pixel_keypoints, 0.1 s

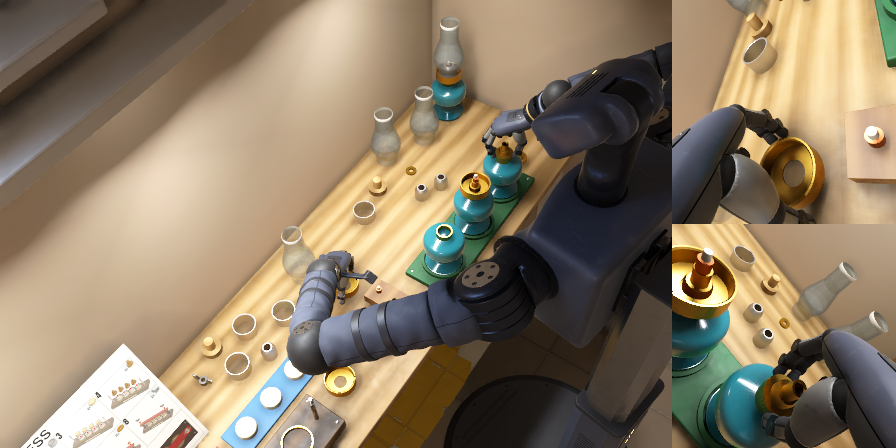R 424 -180 1745, 11 60 79, -95 -18 27, 36, tips 15 21 124, 24 71 125, 7 72 124, -10 43 56, -22 42 51. L 22 146 1724, 11 60 79, -15 80 -58, 83, tips 15 3 124, 24 -96 125, 7 -96 125, -10 -40 66, -21 -39 60. Base. Camera 1479, -11 -60 -79

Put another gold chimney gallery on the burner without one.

R670344504674399503659391504t503532490i498485496m499485495r500500500l501499501 L503545501505612501511560501t500500500i500500500m500500500r500500500l500500500
